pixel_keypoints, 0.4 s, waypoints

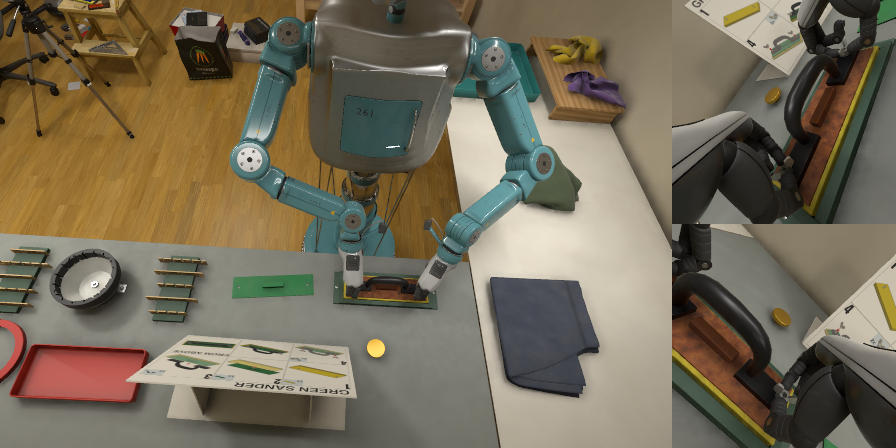R 45 173 1044, -6 52 85, 0 85 -52, 4, tips 18 32 107, 19 57 108, 6 43 74. L 240 184 1049, -6 52 85, 51 -71 47, 4, tips 17 -33 107, 18 -59 108, 6 -43 74. Base. Camera 1857, 6 -52 -85

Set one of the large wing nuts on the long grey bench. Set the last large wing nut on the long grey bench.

R519563500515587498515594502t501512494i502490494m500500496 L595570501584593499583599502t501490495i502509495m500500495 B500500500
